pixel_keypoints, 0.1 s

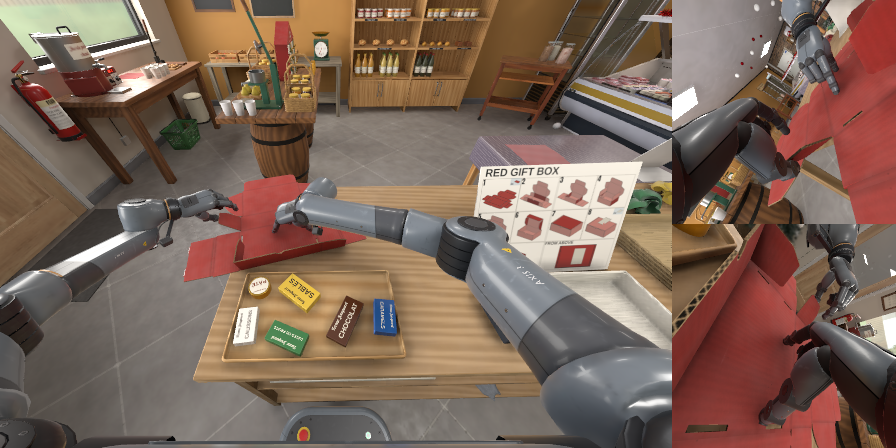R -147 13 750, -1 41 91, -100 -4 1, 72, tips 17 -13 121, 29 107 123, 6 44 75, -13 40 67. L -363 -40 742, 29 19 94, -78 61 12, 27, tips 17 -16 123, 26 -76 125, 6 -44 75, -13 -41 67. Base. Head 0 46. Camera 1382, 0 -70 -72

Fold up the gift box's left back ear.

R449484516467508513445506513t502505502i500501499m500500500r500500500 L363462502388484501397474504t500499500i500500499m500500501r500500500 B500500500
